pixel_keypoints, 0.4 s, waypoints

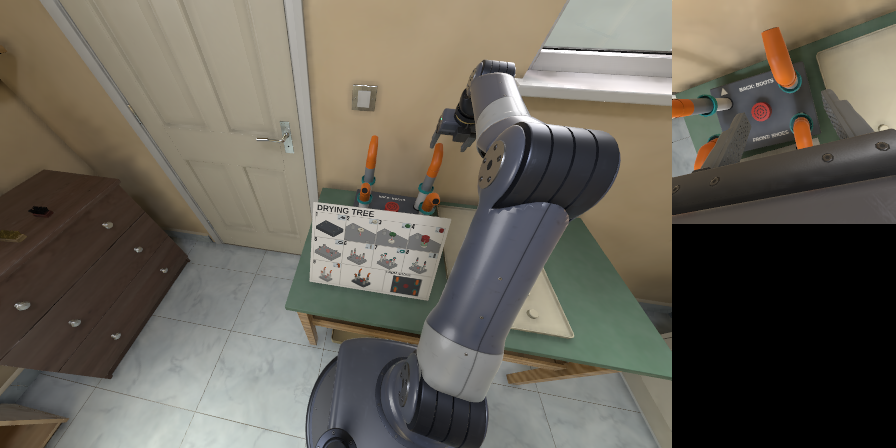R 343 -241 685, 9 26 96, 98 17 -14, 80. Base. Head 10 51. Camera 769, 0 -63 -77

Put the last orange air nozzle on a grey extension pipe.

R631353450594392459629398458 B500500500
